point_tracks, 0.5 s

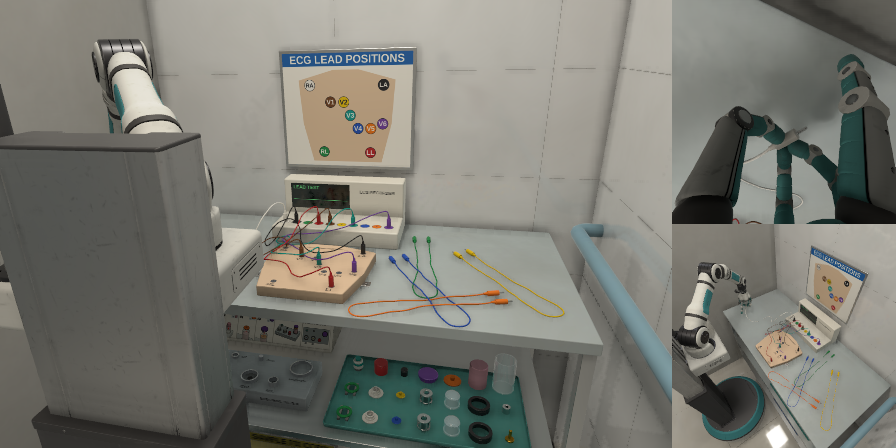R -577 55 1375, 3 94 35, 73 -26 63, 9, tips 0 -12 132, 93 -31 144, 7 11 133, -7 10 132, -94 -31 144. Base. Camera 570, -3 -94 -35
0: (131.7, 202.7, 1.333)
1: (134.2, 242.9, 1.366)
2: (144.0, 240.1, 1.384)
3: (0.000, -0.012, 0.132)
4: (0.093, -0.031, 0.144)
5: (0.007, 0.011, 0.133)
6: (-0.007, 0.010, 0.132)
7: (-0.094, -0.031, 0.144)
base: (0.000, 0.000, 0.000)

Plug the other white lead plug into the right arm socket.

0: (133.5, 217.9, 1.353)
1: (137.2, 256.6, 1.389)
2: (143.9, 254.6, 1.402)
3: (0.000, -0.002, 0.125)
4: (0.092, -0.030, 0.144)
5: (0.002, 0.000, 0.124)
6: (-0.002, -0.001, 0.123)
7: (-0.095, -0.031, 0.143)
